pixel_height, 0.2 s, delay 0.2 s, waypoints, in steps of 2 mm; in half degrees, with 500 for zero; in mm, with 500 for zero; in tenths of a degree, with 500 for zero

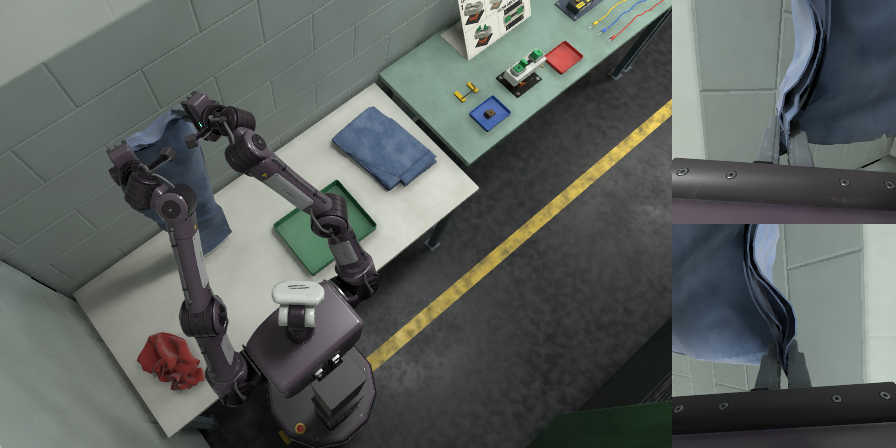R -371 1181 749, -77 46 44, -32 -88 36, 7. L -498 1186 645, -49 49 72, 31 87 -38, 7. Base. Camera 2206, 1 93 36, 100 -1 0

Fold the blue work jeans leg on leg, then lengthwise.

R178110513499500499498 L120149510501500501498 B499500500
